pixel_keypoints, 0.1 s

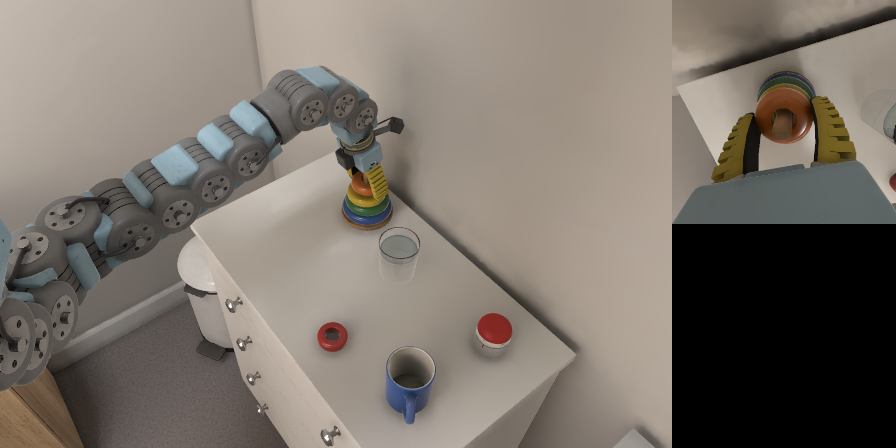R 67 -86 1230, 19 56 81, 59 59 -55, 65. Base. Camera 948, -2 -67 -74

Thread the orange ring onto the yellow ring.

R522384502519424501542455504 B500500500
